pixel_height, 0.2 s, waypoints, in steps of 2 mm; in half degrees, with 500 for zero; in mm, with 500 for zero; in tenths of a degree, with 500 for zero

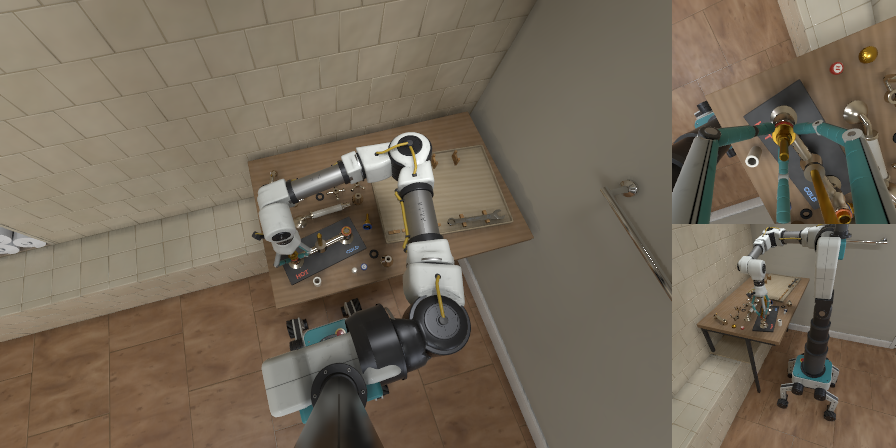R -144 1003 276, 0 100 0, 59 0 81, 28, tips 0 -21 198, 17 12 198, -18 9 199. Base. Camera 1865, 0 93 36, 100 0 0

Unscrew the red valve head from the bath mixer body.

R292254431500427499486t500511497i487488495m516493494 B500500500
